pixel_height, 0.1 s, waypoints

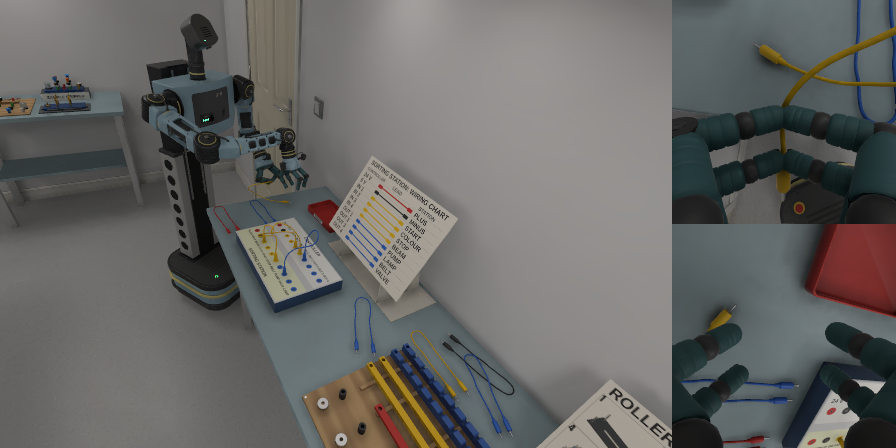R -107 760 1319, 23 96 -18, 74 -29 -61, 57, tips 19 -37 119, 19 36 119, -19 36 119, -19 -36 119. L -221 808 1410, 43 76 -49, -80 7 -59, 0, tips 19 4 108, 19 -6 108, -19 -7 107, -19 6 107. Base. Camera 862, 5 58 81, 100 -9 0

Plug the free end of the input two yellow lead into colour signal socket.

R295186101500500500501i500500499m500500500r500500499 L273182056477466514500t500488487i500518481m500517483r500483483 B500500500
